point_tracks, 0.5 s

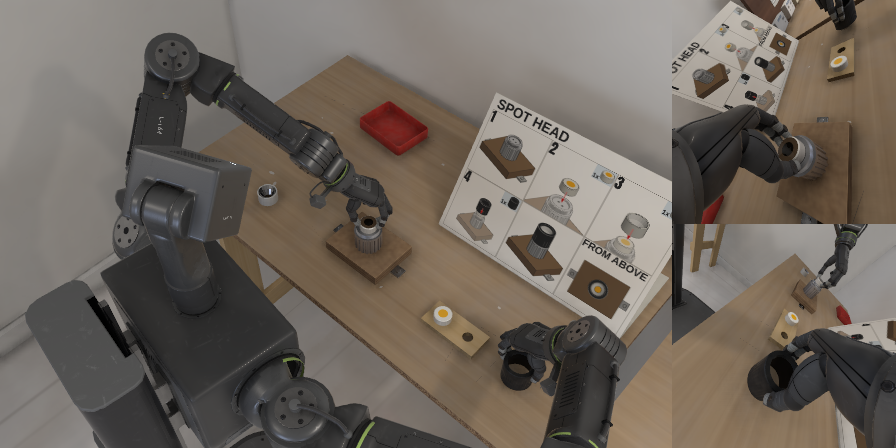R 318 244 1226, 4 65 76, -62 -58 53, 48, tips 12 8 104, 19 70 105, 5 69 105, -8 36 47, -18 35 43. L 64 -5 1403, 4 65 76, -100 1 5, 27, tips 12 -19 104, 20 -60 106, 5 -59 105, -9 -36 47, -18 -35 42. Base. Camera 1156, -5 -65 -76
0: (530.9, 326.9, 1.135)
1: (534.5, 377.9, 1.208)
2: (504.6, 350.8, 1.244)
3: (0.012, 0.008, 0.104)
4: (0.019, 0.070, 0.105)
5: (0.005, 0.069, 0.105)
6: (-0.008, 0.036, 0.047)
7: (-0.018, 0.035, 0.043)
10: (366.8, 178.4, 1.311)
11: (355.4, 220.8, 1.404)
12: (379.4, 220.6, 1.401)
13: (0.012, -0.019, 0.104)
14: (0.020, -0.060, 0.106)
15: (0.005, -0.059, 0.105)
16: (-0.009, -0.036, 0.047)
17: (-0.018, -0.035, 0.042)
base: (0.000, 0.000, 0.000)

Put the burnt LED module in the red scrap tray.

0: (530.8, 326.9, 1.134)
1: (531.1, 374.9, 1.211)
2: (507.7, 353.7, 1.240)
3: (0.014, 0.031, 0.100)
4: (0.019, 0.060, 0.105)
5: (0.006, 0.057, 0.103)
6: (-0.009, 0.035, 0.047)
7: (-0.018, 0.035, 0.042)
10: (366.4, 175.9, 1.306)
11: (358.8, 218.6, 1.398)
12: (375.2, 218.5, 1.396)
13: (0.015, -0.043, 0.096)
14: (0.018, -0.045, 0.101)
15: (0.005, -0.048, 0.102)
